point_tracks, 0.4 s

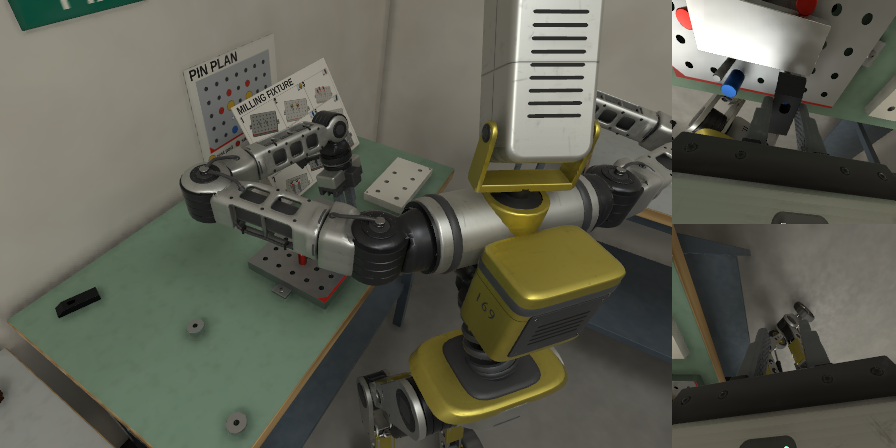R 484 -133 1025, -2 74 67, 95 23 -22, 36. L 28 -32 950, 20 81 55, 54 -56 63, 28. Base. Camera 740, 2 -74 -67
0: (543.0, 128.1, 0.944)
1: (514.0, 168.3, 1.031)
2: (537.3, 172.7, 1.019)
10: (337.0, 164.0, 0.884)
11: (352.0, 204.0, 0.965)
12: (341.5, 215.0, 0.935)
base: (0.000, 0.000, 0.000)

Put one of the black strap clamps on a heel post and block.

0: (543.2, 128.2, 0.944)
1: (514.2, 168.4, 1.031)
2: (537.4, 172.8, 1.018)
10: (336.1, 164.3, 0.885)
11: (348.3, 207.2, 0.958)
12: (343.8, 211.9, 0.945)
